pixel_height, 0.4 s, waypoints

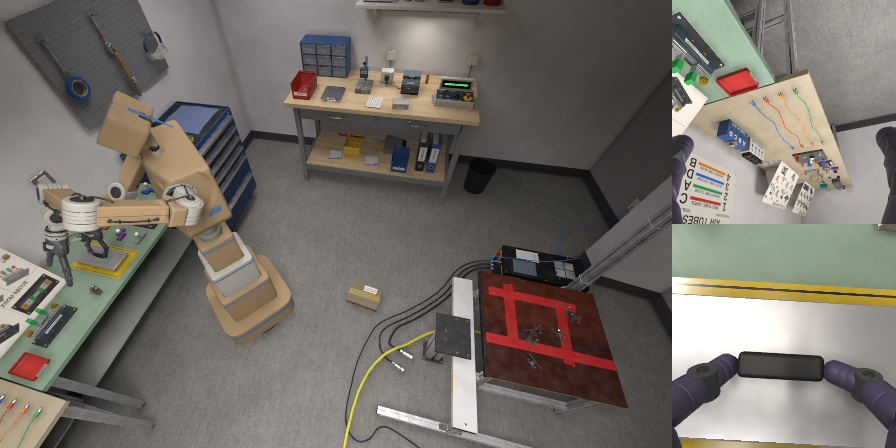R -1317 1305 862, -10 86 -50, -98 1 22, 58, tips 0 -40 144, 0 35 141. L -1029 912 528, -31 82 -47, 83 0 -55, 126, tips 0 75 146, 0 -74 147. Base. Camera 1673, -3 78 62, 100 4 0

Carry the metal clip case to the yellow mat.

R095250395500500500521t500492503i500513506 L058272760500500499500 B500500500
